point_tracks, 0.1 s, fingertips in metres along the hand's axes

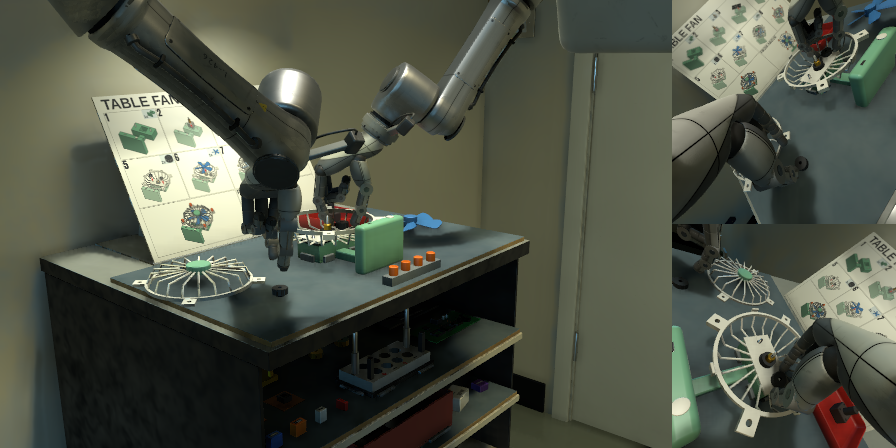R 9 -9 1179, 2 97 25, -100 1 5, 14, tips 15 29 134, 17 72 135, 7 47 75, -11 44 67. L -78 41 966, 2 97 25, 38 22 -90, 19, tips 14 -26 134, 16 -75 135, 7 -46 80, -11 -44 71. Camera 346, -2 -97 -25
0: (339.2, 146.0, 1.149)
1: (350.8, 217.5, 1.178)
2: (330.3, 217.7, 1.180)
3 thumb: (0.015, 0.029, 0.134)
4 index: (0.017, 0.072, 0.135)
5 middle: (0.007, 0.047, 0.075)
6 ring: (-0.011, 0.044, 0.067)
10: (274.0, 166.5, 0.936)
11: (282.2, 257.1, 0.949)
12: (273.4, 249.6, 0.984)
13 thumb: (0.014, -0.026, 0.134)
14 index: (0.016, -0.075, 0.135)
15 middle: (0.007, -0.046, 0.080)
16 ring: (-0.011, -0.044, 0.071)

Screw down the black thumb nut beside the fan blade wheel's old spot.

0: (339.4, 145.9, 1.149)
1: (350.5, 217.6, 1.178)
2: (330.2, 217.7, 1.179)
3 thumb: (0.015, 0.030, 0.134)
4 index: (0.016, 0.071, 0.135)
5 middle: (0.007, 0.047, 0.078)
6 ring: (-0.011, 0.043, 0.070)
10: (273.9, 166.5, 0.936)
11: (282.1, 257.1, 0.949)
12: (273.3, 249.7, 0.983)
13 thumb: (0.014, -0.025, 0.134)
15 middle: (0.007, -0.047, 0.080)
